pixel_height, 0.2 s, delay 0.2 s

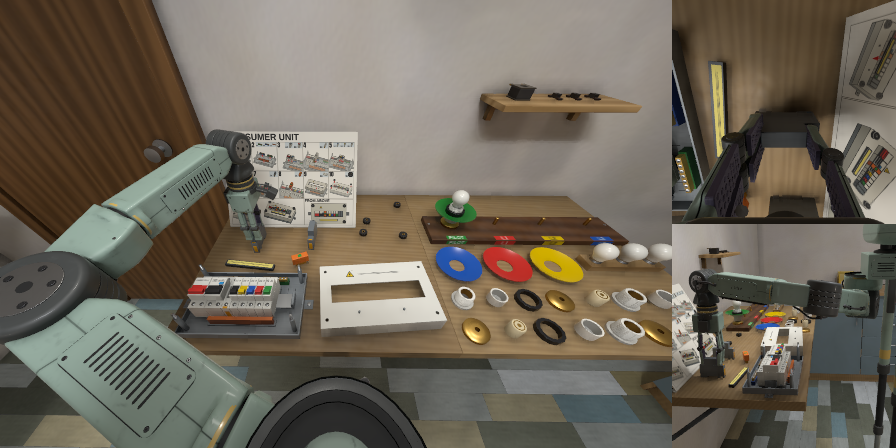R -235 451 481, 0 100 0, 2 0 100, 44. Base. Head 0 42. Camera 515, 0 67 74, 100 0 0

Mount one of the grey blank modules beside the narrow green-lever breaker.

R254222086500500500491 B500500500
